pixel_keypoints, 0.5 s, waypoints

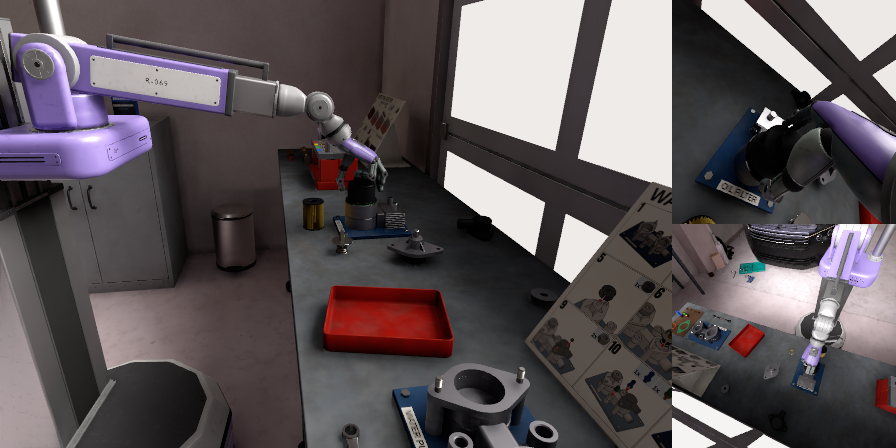R 65 -98 1094, -1 93 38, 100 -2 8, 84, tips 15 -2 122, 23 97 121, 6 97 123, -8 32 78, -18 32 70. Camera 431, 0 -93 -37

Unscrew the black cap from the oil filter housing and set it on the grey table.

R526372500511434540539449457t500500500i500500500m500501500r500499499l501500500
